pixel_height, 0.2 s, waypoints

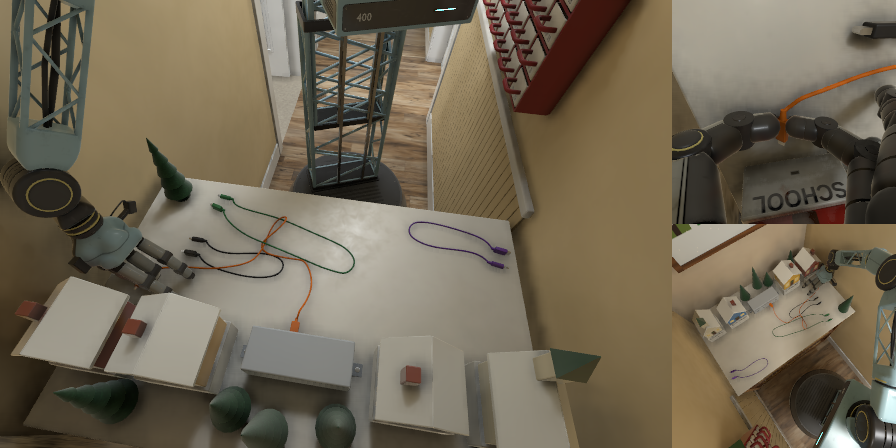R -417 665 280, 14 98 -15, 96 -17 -22, 4, tips 0 -16 158, 30 97 175, 0 12 160, -30 104 173. Base. Camera 676, 2 84 54, 100 -2 0

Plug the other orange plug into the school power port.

R143278007497500494496t500505497i500499500m500494498r500500500 B500500500
